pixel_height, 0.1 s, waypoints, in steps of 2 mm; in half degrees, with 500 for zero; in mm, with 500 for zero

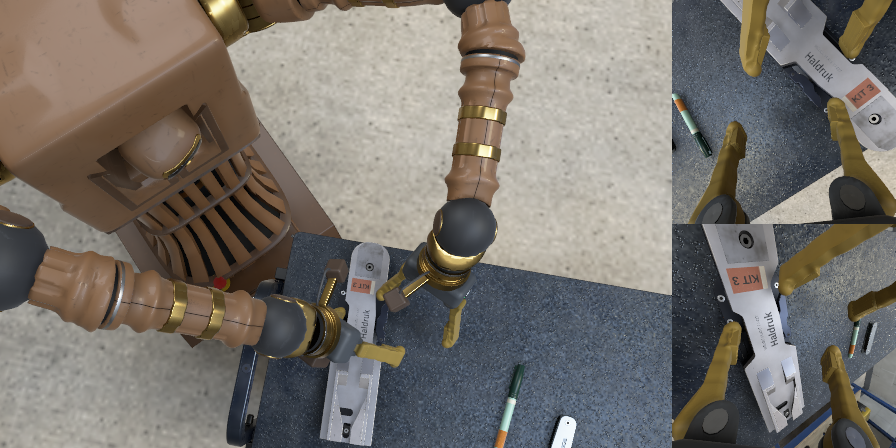R 27 897 57, 52 85 0, 73 -44 -52, 99. L 104 895 89, -18 90 -40, -79 11 60, 100. Camera 1611, -2 97 24, 100 2 0

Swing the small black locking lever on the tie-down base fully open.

R364336352498499498501 L416315348500499499500
